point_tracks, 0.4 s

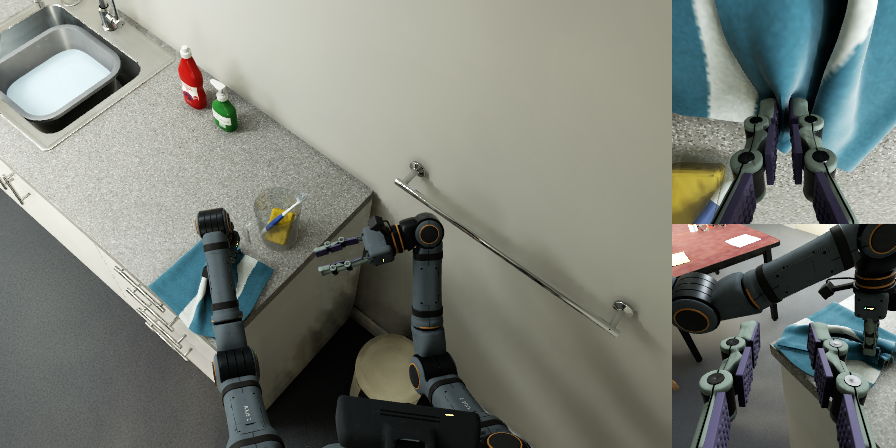R -23 78 1386, -96 28 6, -20 -80 56, 36. L -274 82 1637, 0 36 93, -97 -24 9, 7. Camera 1505, 5 -51 -86
0: (377.6, 243.3, 1.378)
1: (327.0, 269.7, 1.370)
2: (322.1, 248.4, 1.401)
10: (220.3, 239.3, 1.525)
11: (223.1, 253.8, 1.638)
12: (233.1, 256.3, 1.636)

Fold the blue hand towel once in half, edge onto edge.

10: (220.5, 240.0, 1.529)
11: (223.5, 254.5, 1.642)
12: (233.1, 257.0, 1.640)
